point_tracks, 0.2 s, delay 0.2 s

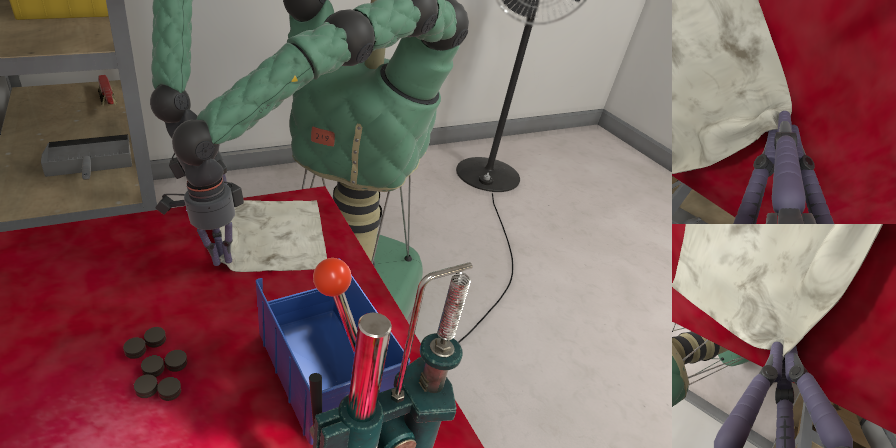R -245 -45 1197, 34 79 51, -33 60 -72, 4. L -221 62 1050, 5 81 58, 26 55 -80, 12. Camera 1442, 7 -80 -60
0: (198.6, 155.8, 1.136)
1: (226.4, 199.3, 1.205)
2: (221.2, 205.5, 1.188)
10: (208.9, 203.5, 0.981)
11: (221.4, 260.4, 1.037)
12: (219.9, 250.4, 1.063)

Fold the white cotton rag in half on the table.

0: (198.5, 156.0, 1.136)
1: (226.3, 199.5, 1.205)
2: (221.5, 205.4, 1.189)
10: (209.2, 203.7, 0.981)
11: (222.0, 263.1, 1.031)
12: (219.7, 248.1, 1.070)
